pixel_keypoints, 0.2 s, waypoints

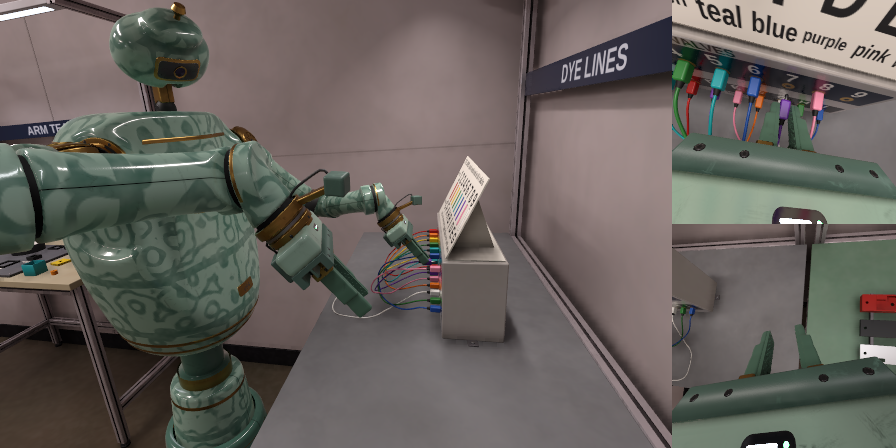R 29 95 459, 67 71 23, 3 29 -96, 30. L 234 90 950, 66 75 8, -23 30 -93, 13. Base. Camera 528, -8 -96 -28

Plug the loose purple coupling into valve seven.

R457511500 L559499499588551505588547492 B500500500
